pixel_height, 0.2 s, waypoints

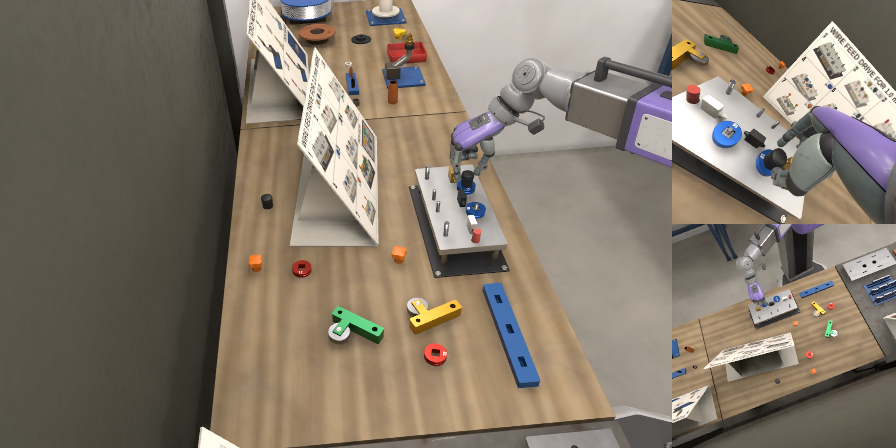R 248 718 956, 0 100 0, -100 0 -7, 12, tips 10 25 122, 20 69 123, 6 35 80, -9 31 74, -18 32 64. Base. Camera 834, -3 67 75, 100 5 0

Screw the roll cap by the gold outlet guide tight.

R466171115500500500492t488506500i511494500m500500500r500500500l500500500 B500500500
